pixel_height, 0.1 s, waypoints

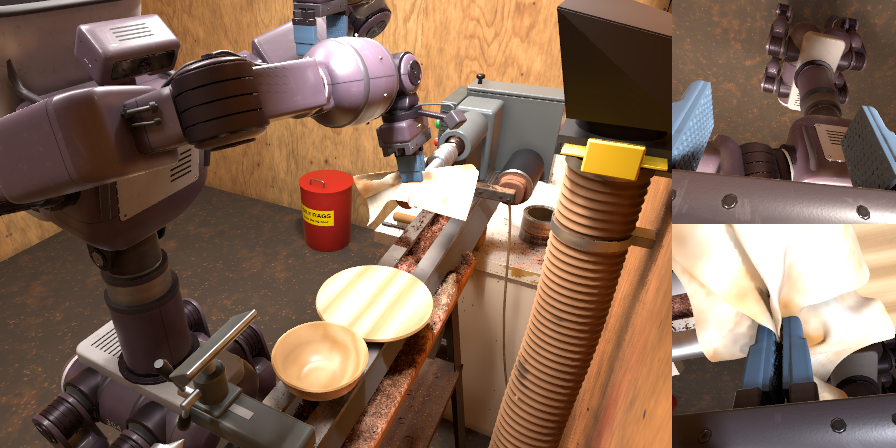R 131 380 818, 21 97 -15, -49 -3 -87, 4. L -27 176 935, 0 100 0, -48 0 -87, 94. Camera 605, -1 51 86, 100 2 0

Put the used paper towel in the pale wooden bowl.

R412174220494499486501 L323042428500500500500
